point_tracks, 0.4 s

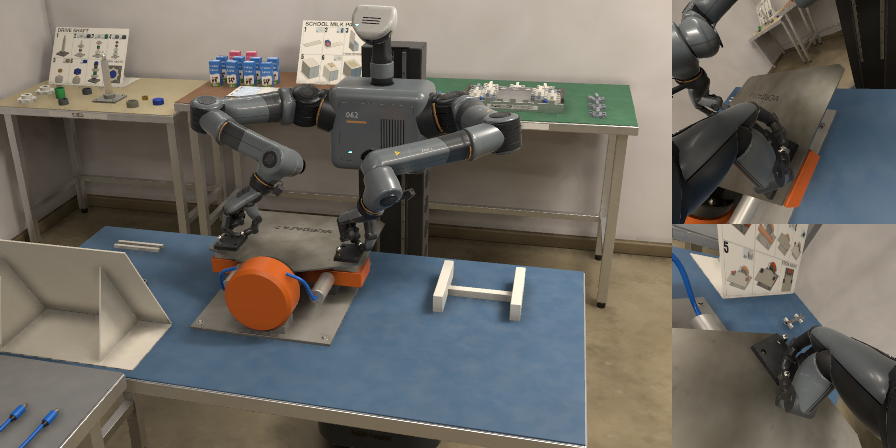R -243 32 2047, 2 91 42, -99 6 -9, 2, tips 15 31 107, 25 54 110, 6 45 63, -14 43 57. L 56 59 1965, 2 91 41, 66 30 -69, 2, tips 17 -32 108, 25 -57 110, 6 -45 63, -14 -43 56. Base. Camera 990, -3 -91 -41
0: (236.6, 192.4, 1.996)
1: (244.1, 235.4, 2.048)
2: (235.6, 235.9, 2.046)
3: (0.015, 0.031, 0.107)
4: (0.025, 0.054, 0.110)
5: (0.006, 0.045, 0.063)
6: (-0.014, 0.043, 0.057)
10: (357.1, 202.2, 1.916)
11: (360.8, 248.6, 1.958)
12: (354.7, 245.8, 1.973)
13: (0.017, -0.032, 0.108)
14: (0.025, -0.057, 0.110)
15: (0.006, -0.045, 0.063)
16: (-0.014, -0.043, 0.056)
base: (0.000, 0.000, 0.000)

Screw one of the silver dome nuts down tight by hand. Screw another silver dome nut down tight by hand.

0: (235.2, 190.7, 1.993)
1: (244.2, 233.1, 2.048)
2: (233.5, 234.8, 2.041)
3: (0.015, 0.027, 0.107)
4: (0.025, 0.059, 0.109)
6: (-0.013, 0.042, 0.056)
10: (356.8, 201.1, 1.915)
11: (362.5, 247.5, 1.956)
12: (353.0, 245.1, 1.970)
13: (0.017, -0.029, 0.108)
14: (0.025, -0.060, 0.109)
16: (-0.013, -0.043, 0.056)
base: (0.000, 0.000, -0.001)
